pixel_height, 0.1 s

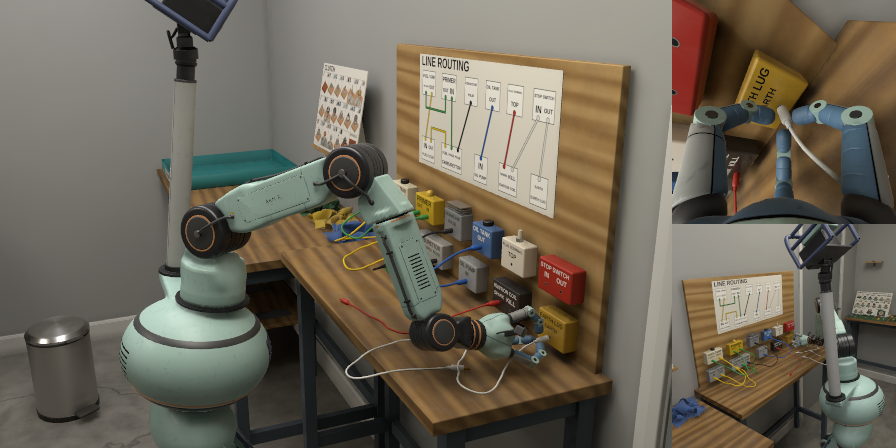R 402 669 1330, 91 24 33, -23 97 -8, 22, tips 0 -19 133, 16 9 132, -16 9 132. Base. Camera 714, -1 29 96, 100 2 0

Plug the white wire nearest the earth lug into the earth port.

R538338046500500500495t500504500i497499500m503499500 B500500500
